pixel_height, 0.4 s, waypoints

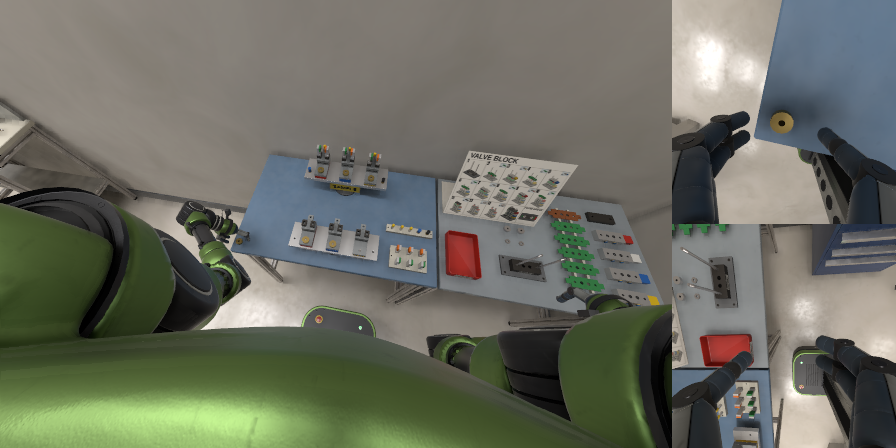R 598 626 37, 17 98 4, -12 6 -99, 69, tips 0 -44 146, 12 42 147, -12 42 147. L -436 919 374, 1 100 0, 100 -1 -1, 74, tips 0 46 146, 12 -45 146, -12 -45 147. Base. Camera 962, 0 90 44, 100 0 0

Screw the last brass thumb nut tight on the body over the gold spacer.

R567316335500500500501t500500500i500500500m500500500 L236239035500500501501t500500500i500500500m500500500 B500500500
